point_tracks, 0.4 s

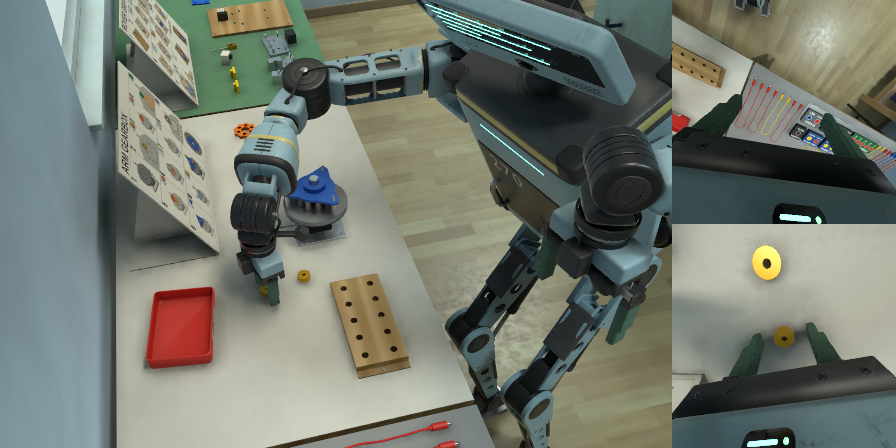R -140 131 1407, 4 72 69, 47 59 -65, 60. L 304 95 863, 3 72 69, 49 59 -64, 110. Base. Camera 1894, -4 -72 -69
0: (258.8, 246.1, 1.324)
1: (258.0, 274.8, 1.433)
2: (274.1, 300.5, 1.381)
10: (601.1, 230.1, 0.780)
11: (618.1, 335.4, 0.821)
12: (543.1, 266.4, 0.904)
base: (0.000, 0.000, 0.000)

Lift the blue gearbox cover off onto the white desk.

0: (256.0, 224.7, 1.287)
1: (256.3, 255.7, 1.396)
2: (270.9, 282.0, 1.343)
